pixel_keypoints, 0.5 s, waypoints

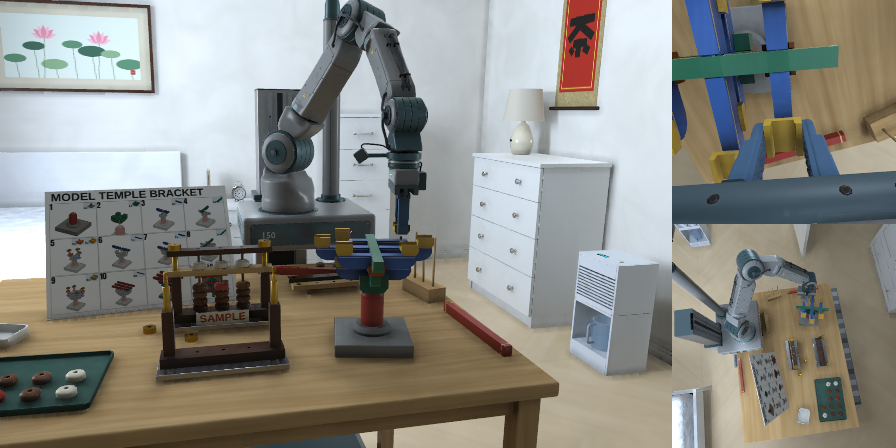R 134 5 1136, -1 98 20, -2 -20 98, 31. Base. Camera 1217, 1 -98 -20

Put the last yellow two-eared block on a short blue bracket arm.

R566421502565511505562505500 B500500500
